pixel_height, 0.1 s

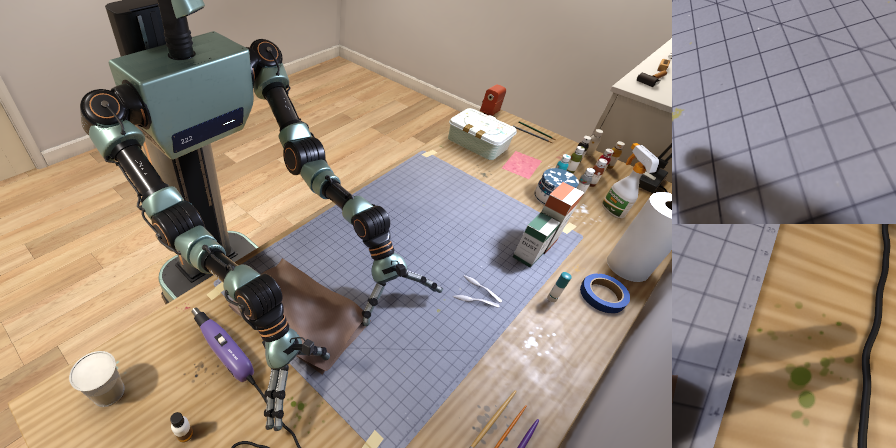R -32 892 411, 40 80 -46, -49 -24 -84, 126, tips 0 -102 126, 12 102 128, -12 101 129. L 205 904 632, 39 73 -57, -89 14 -43, 126, tips 0 102 125, 12 -102 129, -12 -102 129. Camera 916, 3 70 72, 100 -4 0

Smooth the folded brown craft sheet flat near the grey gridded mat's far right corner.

R303391028499500500500t500500501i500499500m500501499 L403310007502500498500t500499500i500500500m500499499
